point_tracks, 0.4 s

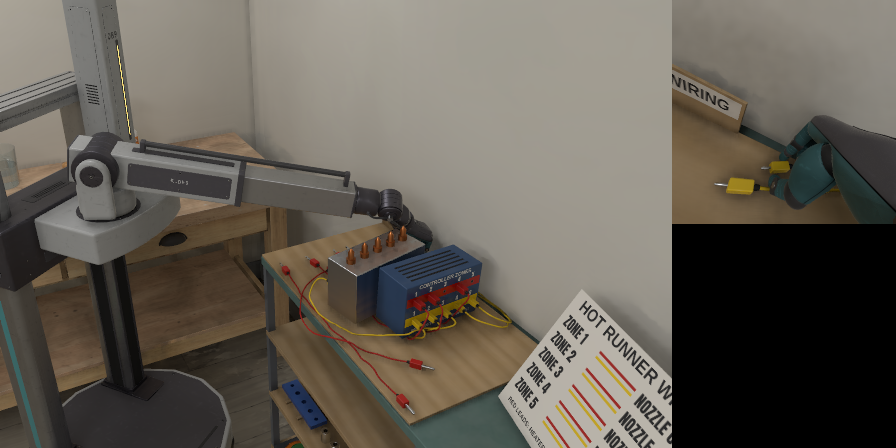R 225 77 1961, -9 78 62, 92 -17 34, 8, tips 15 29 122, 15 66 123, 7 36 86, -8 31 78, -18 32 70. Base. Camera 1884, 1 -88 -48
0: (418.1, 217.2, 1.886)
1: (407.3, 250.0, 1.956)
2: (415.6, 248.3, 1.966)
3: (0.015, 0.029, 0.122)
4: (0.015, 0.066, 0.123)
5: (0.007, 0.036, 0.086)
6: (-0.008, 0.031, 0.078)
7: (-0.018, 0.032, 0.070)
base: (0.000, 0.000, 0.000)

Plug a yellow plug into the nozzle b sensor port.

0: (420.1, 217.6, 1.886)
1: (408.3, 250.5, 1.955)
2: (416.5, 248.8, 1.965)
3: (0.016, 0.029, 0.122)
4: (0.015, 0.067, 0.123)
5: (0.007, 0.037, 0.086)
